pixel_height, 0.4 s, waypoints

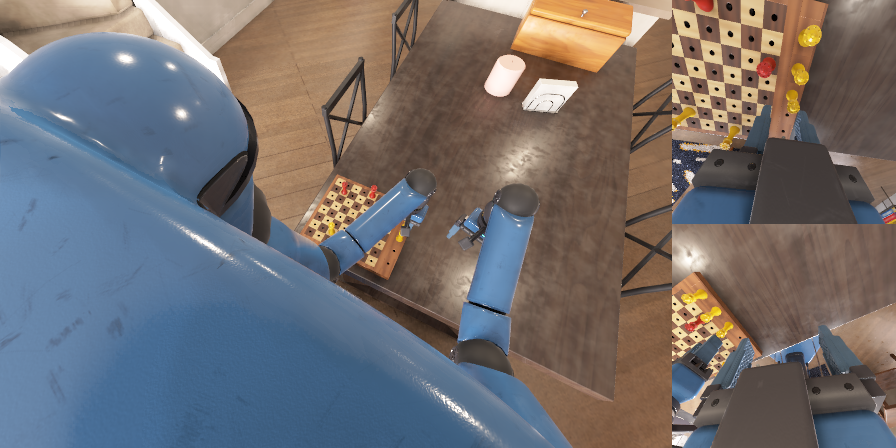R 356 706 290, 0 100 0, 72 0 -69, 94. L 202 793 395, -1 100 0, 89 1 -46, 36. Camera 911, 0 89 45, 100 0 0

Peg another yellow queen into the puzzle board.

R467244206 L402229082500500499500
